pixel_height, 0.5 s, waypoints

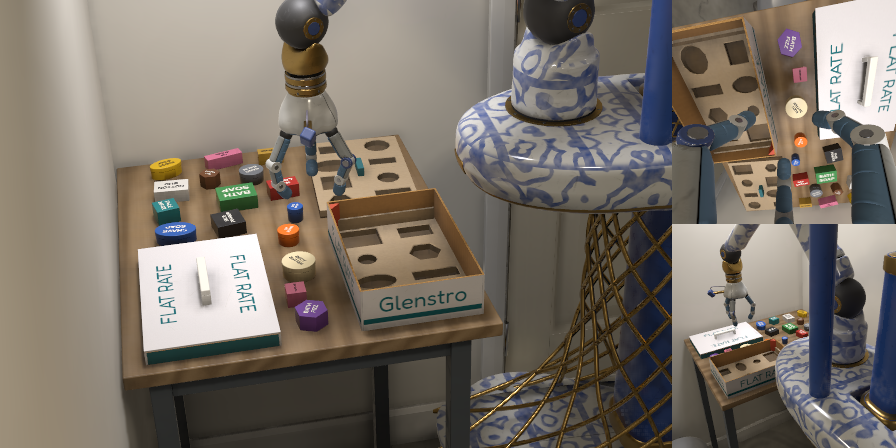R -71 779 1500, 0 100 0, -88 0 48, 73, tips 0 -44 147, 38 22 147, -38 22 147. Base. Camera 959, -2 50 87, 100 5 0

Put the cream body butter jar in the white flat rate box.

R311180180500500500501t500500500i500500500m500500500 B538445534
